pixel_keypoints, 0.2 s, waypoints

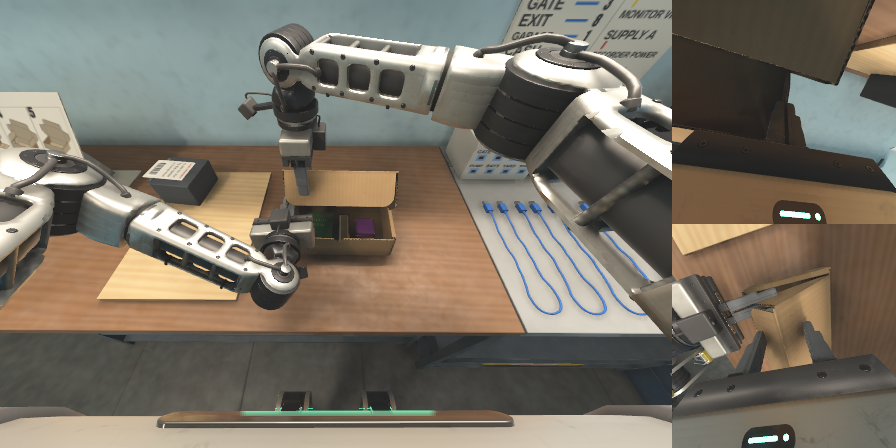R -62 -92 467, 0 62 79, 2 -79 62, 52. L -102 -47 506, -4 -67 74, -100 7 1, 2. Base. Head 0 52. Camera 496, 0 -62 -79

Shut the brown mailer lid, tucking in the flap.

R462349506468449509470417501 L446525500449466499457466499 B500500500
